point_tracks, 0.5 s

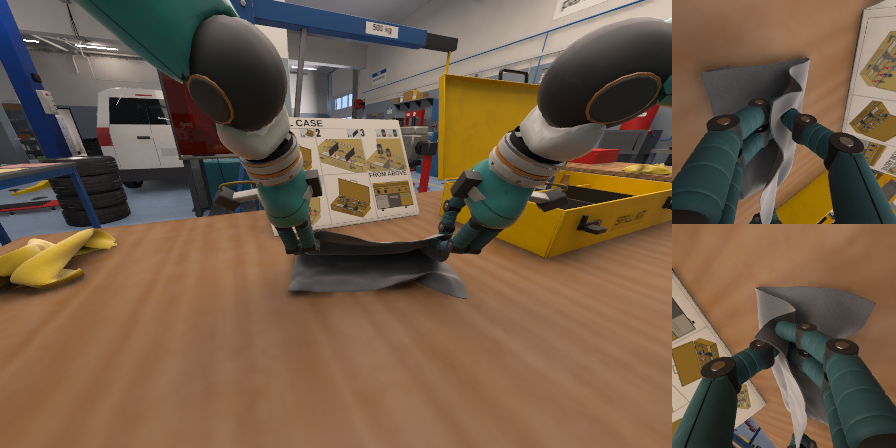R 176 26 361, -12 58 81, -8 81 -59, 0, tips 0 -6 145, 12 1 146, -12 3 147. L -46 25 361, 12 58 81, -8 -80 59, 0, tips 0 6 146, 12 -4 147, -12 -5 148. Base. Head 0 22. Camera 1076, 0 -93 -37
0: (495.9, 186.1, 0.264)
1: (442.8, 233.9, 0.367)
2: (445.4, 244.4, 0.355)
3: (0.000, -0.006, 0.145)
4: (0.012, 0.001, 0.146)
5: (-0.012, 0.003, 0.147)
10: (283.6, 185.0, 0.264)
11: (306.4, 233.2, 0.366)
12: (306.4, 243.7, 0.355)
13: (0.000, 0.006, 0.146)
14: (0.012, -0.004, 0.147)
15: (-0.012, -0.005, 0.148)
base: (0.000, 0.000, 0.000)
head: (0.002, 0.384)

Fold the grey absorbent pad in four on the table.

0: (503.5, 213.8, 0.250)
1: (448.5, 256.0, 0.352)
2: (451.7, 267.8, 0.340)
3: (0.000, 0.009, 0.137)
4: (0.012, -0.011, 0.140)
5: (-0.012, -0.011, 0.141)
10: (283.4, 213.7, 0.249)
11: (304.2, 255.8, 0.352)
12: (303.8, 267.5, 0.341)
13: (0.000, -0.013, 0.136)
14: (0.012, 0.010, 0.140)
15: (-0.012, 0.010, 0.140)
head: (0.004, 0.382)
